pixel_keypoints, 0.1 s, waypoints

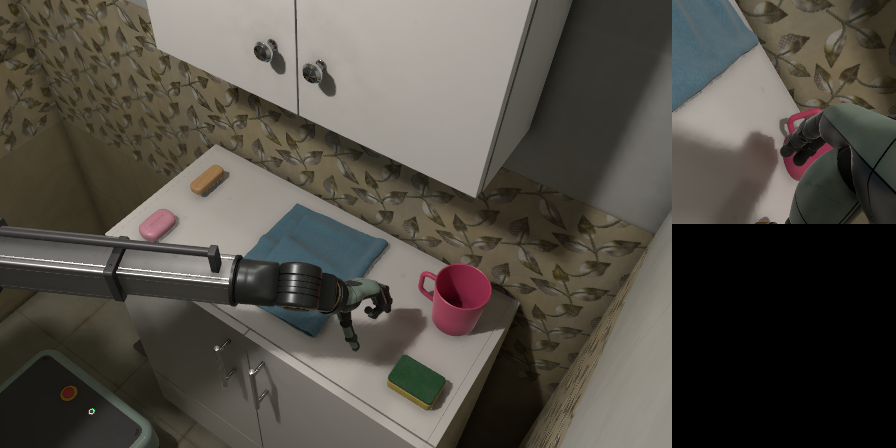R 62 190 1165, 35 78 52, 56 -62 55, 85, tips 14 -3 124, 23 97 125, 6 97 125, -10 40 66. Camera 1098, 2 -65 -76

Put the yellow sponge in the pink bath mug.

R524600491533700490560643488t501500500i500499500m500500500r500499501
